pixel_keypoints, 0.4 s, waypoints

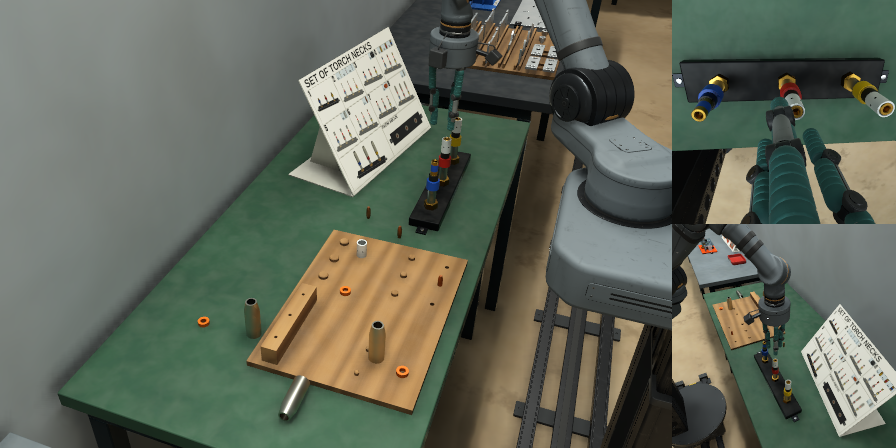R 246 -236 1530, 0 81 58, -37 -54 76, 35. Base. Camera 892, 0 -82 -58

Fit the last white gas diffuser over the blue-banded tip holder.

R579318450582403451570386453 B500500500
